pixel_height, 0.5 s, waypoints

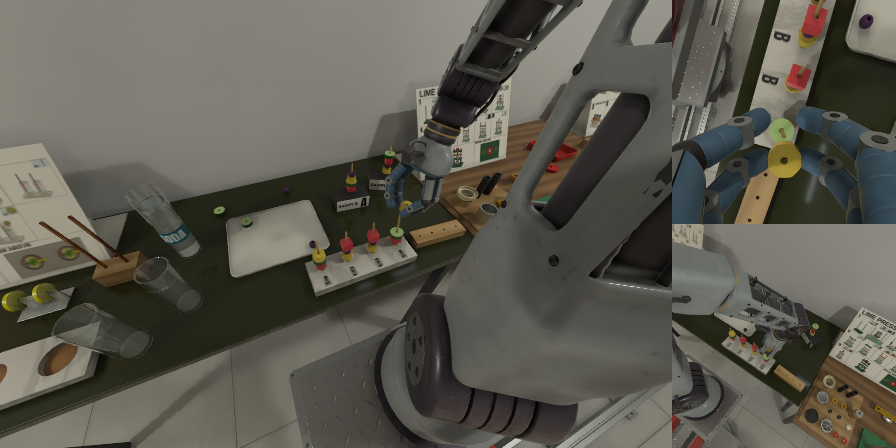R 152 351 368, -26 94 -21, -62 0 78, 19, tips 18 -17 147, 18 17 147, -18 19 148, -18 -19 147. Base. Head -21 48. Camera 519, 0 75 66, 100 0 0

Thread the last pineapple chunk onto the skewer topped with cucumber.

R396210160497500491500t500500500i500500501m500488495r500513496
